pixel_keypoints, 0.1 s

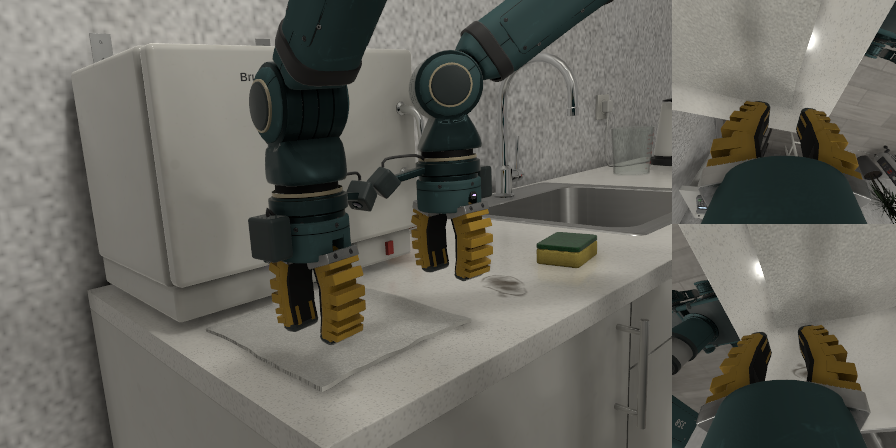R 132 44 628, 8 98 19, -58 -11 81, 33. L -16 89 508, 8 98 19, 70 8 -71, 33. Camera 244, -7 -98 -19

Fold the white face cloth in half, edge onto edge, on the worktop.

R604443501626605507593592498 L476486520504683521471663517
